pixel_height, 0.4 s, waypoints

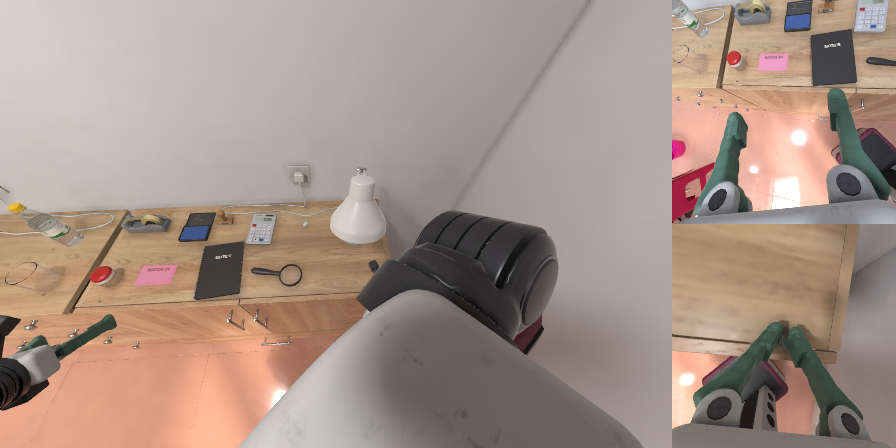R 134 758 278, 3 87 49, 100 0 -5, 7. L -511 480 81, -25 73 64, 94 2 34, 100. Camera 777, 0 81 58, 100 0 0

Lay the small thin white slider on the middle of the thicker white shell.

R373285021500501500501 L073333297
